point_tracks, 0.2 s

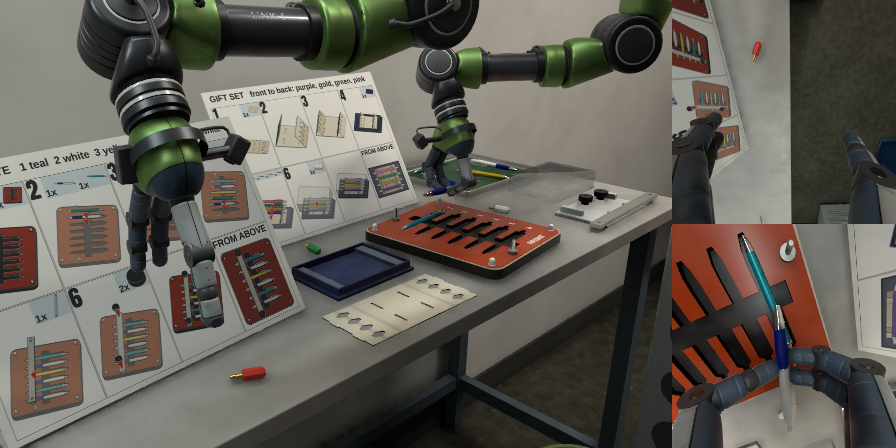R 213 -58 1274, -4 90 43, -50 -39 77, 7, tips 0 -13 129, 12 12 131, -12 11 131. L -149 52 619, 1 94 34, 58 28 -77, 126, tips 0 75 145, 12 -74 147, -12 -74 147. Base. Camera 449, -1 -94 -34
0: (453.0, 133.0, 1.222)
1: (450.1, 195.4, 1.263)
2: (441.3, 190.4, 1.284)
3: (0.000, -0.013, 0.129)
4: (0.012, 0.012, 0.131)
5: (-0.012, 0.011, 0.131)
10: (163.5, 153.9, 0.578)
11: (209.7, 308.2, 0.563)
12: (147.8, 254.6, 0.675)
13: (0.000, 0.075, 0.145)
14: (0.012, -0.074, 0.147)
15: (-0.012, -0.074, 0.147)
base: (0.000, 0.000, 0.000)

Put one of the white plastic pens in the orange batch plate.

0: (447.0, 146.9, 1.185)
1: (442.1, 210.0, 1.228)
2: (433.8, 206.4, 1.242)
3: (0.000, -0.010, 0.128)
4: (0.012, 0.010, 0.130)
5: (-0.012, 0.009, 0.130)
10: (163.5, 153.9, 0.578)
11: (209.8, 308.3, 0.563)
12: (147.8, 254.6, 0.675)
